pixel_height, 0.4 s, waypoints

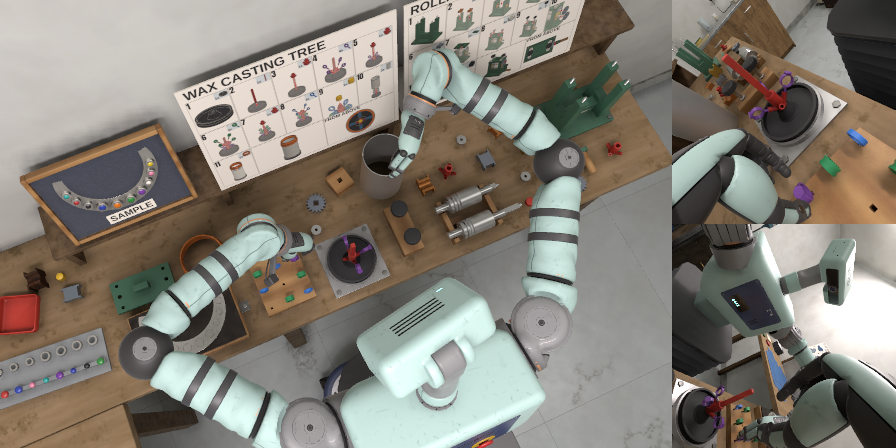R 114 1101 445, -38 87 -32, -19 -41 -89, 17, tips 13 19 105, 13 60 105, 6 37 62. L -91 1279 305, -19 98 -9, -90 -21 -39, 18, tips 12 -18 105, 13 -60 106, 6 -37 62. Base. Camera 1337, 0 96 28, 100 0 0

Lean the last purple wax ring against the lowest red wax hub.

R393166236500500500500t500500500i500500500m500500500 L294257040501500500501t500499500m500500500 B500500500
